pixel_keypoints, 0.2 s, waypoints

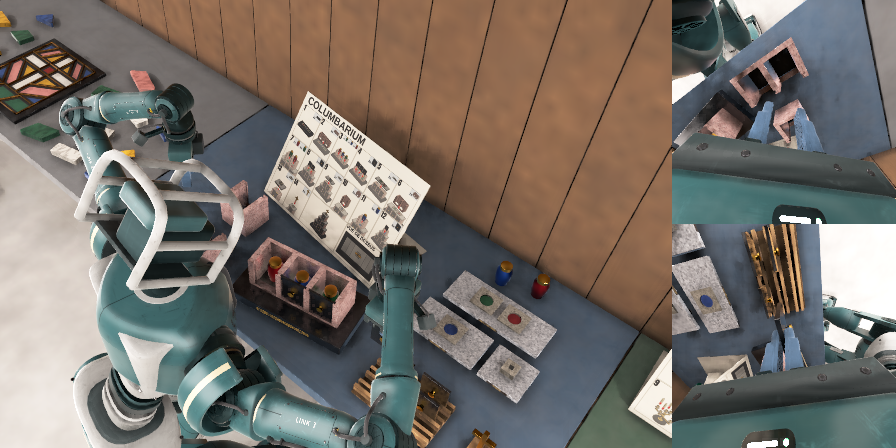R 100 202 1285, -4 66 75, -64 57 -52, 5. L -336 -110 1517, -4 66 75, -9 -75 65, 31. Base. Camera 1308, 4 -65 -75

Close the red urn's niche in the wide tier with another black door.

R541584512538633510533643512 L345367500 B500500500
